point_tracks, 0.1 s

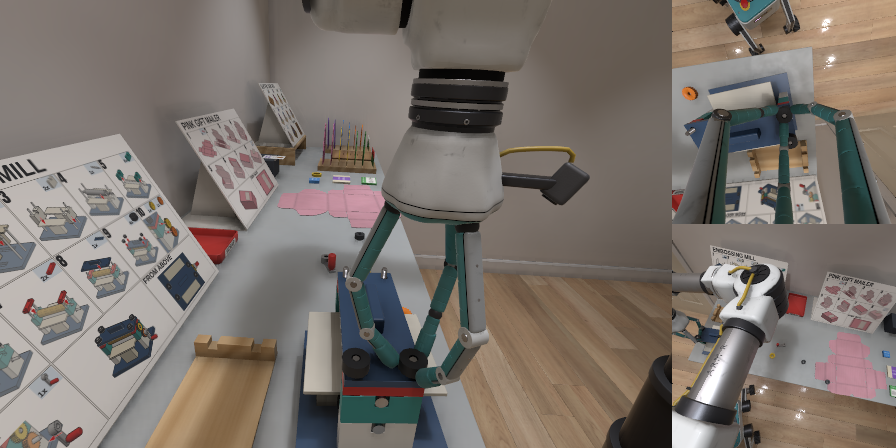R 70 121 310, -4 92 38, -64 26 -72, 21, tips 0 -16 199, 15 9 199, -15 9 200. Base. Camera 364, 5 -92 -38
0: (432.3, 236.3, 0.265)
1: (422.8, 345.2, 0.325)
2: (400.7, 370.2, 0.295)
3: (0.000, -0.016, 0.199)
4: (0.015, 0.009, 0.199)
5: (-0.015, 0.009, 0.200)
base: (0.000, 0.000, 0.000)

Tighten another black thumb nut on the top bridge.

0: (433.6, 237.2, 0.264)
1: (419.5, 350.5, 0.319)
2: (405.6, 365.2, 0.301)
3: (0.000, 0.000, 0.193)
4: (-0.005, -0.003, 0.191)
5: (0.008, -0.004, 0.191)
